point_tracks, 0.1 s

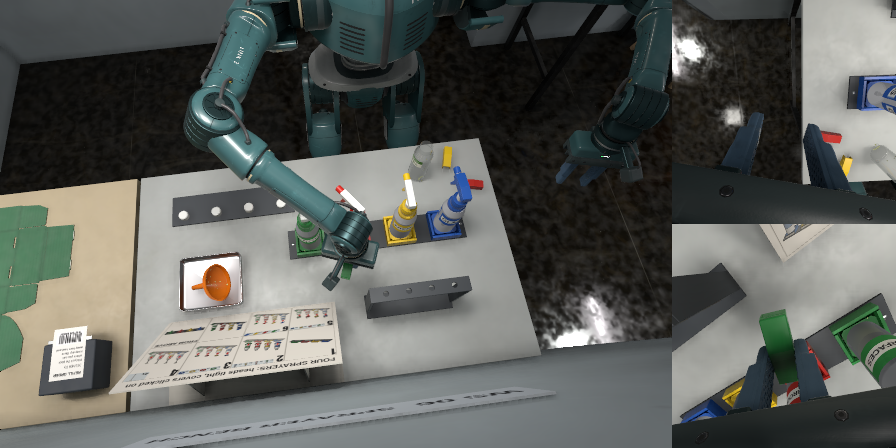R 30 86 900, 1 34 94, -97 -23 10, 21. L 509 -98 844, 0 47 88, -99 -12 6, 40. Base. Camera 1021, -1 -34 -94
0: (349.4, 245.6, 0.787)
1: (356.9, 262.7, 0.898)
2: (339.6, 258.4, 0.902)
10: (606.5, 140.7, 0.738)
11: (557.8, 175.7, 0.846)
12: (586.7, 178.8, 0.843)
base: (0.000, 0.000, 0.000)

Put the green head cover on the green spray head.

0: (346.9, 237.0, 0.747)
1: (350.5, 254.7, 0.859)
2: (341.6, 252.5, 0.861)
10: (606.5, 140.7, 0.738)
11: (557.8, 175.7, 0.846)
12: (586.7, 178.8, 0.842)
